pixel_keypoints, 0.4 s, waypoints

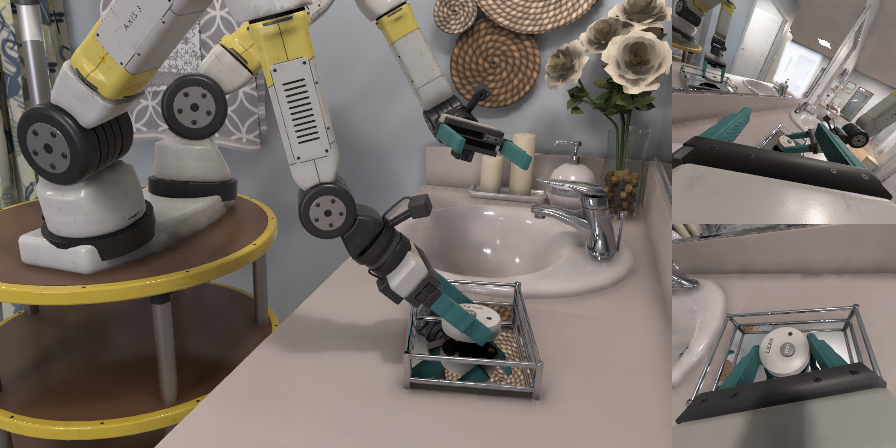R 187 131 882, 76 60 25, 7 31 -95, 78. L 258 -118 1059, 13 37 -92, -95 -21 -22, 110. Camera 443, 0 -95 -31

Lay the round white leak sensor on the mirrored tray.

R569577503625631497642674510 L630366500618379500688406500
